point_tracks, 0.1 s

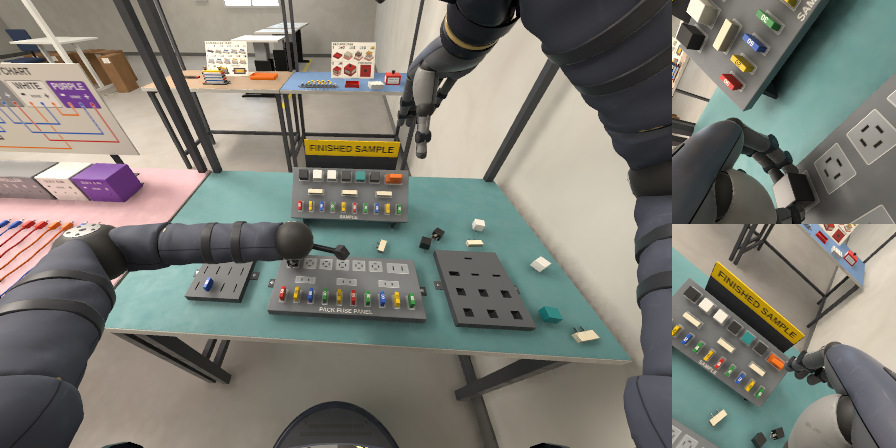R 124 -148 364, 0 71 71, 0 -71 71, 96, tips 15 -12 123, 21 106 124, 4 106 125, -13 107 122, -28 104 102. L -117 92 620, -30 67 68, -4 70 -71, 22, tips 14 -27 124, 24 -63 125, 7 -64 125, -10 -43 56, -22 -42 50. Base. Head 0 45. Camera 552, 0 -71 -71
0: (434.3, 36.3, 0.280)
1: (420.8, 148.8, 0.323)
2: (403.6, 118.5, 0.405)
3: (0.015, -0.012, 0.123)
4: (0.021, 0.106, 0.124)
5: (0.004, 0.106, 0.125)
6: (-0.013, 0.107, 0.122)
7: (-0.028, 0.104, 0.102)
10: (301.3, 227.7, 0.539)
11: (291.6, 262.5, 0.605)
12: (294.2, 250.3, 0.635)
13: (0.014, -0.027, 0.124)
14: (0.024, -0.063, 0.125)
15: (0.007, -0.064, 0.125)
16: (-0.010, -0.043, 0.056)
17: (-0.022, -0.042, 0.050)
base: (0.000, 0.000, 0.000)
head: (0.002, 0.786)

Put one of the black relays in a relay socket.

0: (434.0, 36.4, 0.280)
1: (420.6, 148.9, 0.323)
2: (403.4, 118.5, 0.405)
10: (300.7, 226.8, 0.537)
11: (291.5, 259.5, 0.609)
12: (293.2, 251.7, 0.628)
13: (0.018, -0.058, 0.112)
14: (0.022, -0.048, 0.120)
15: (0.006, -0.050, 0.119)
16: (-0.011, -0.043, 0.056)
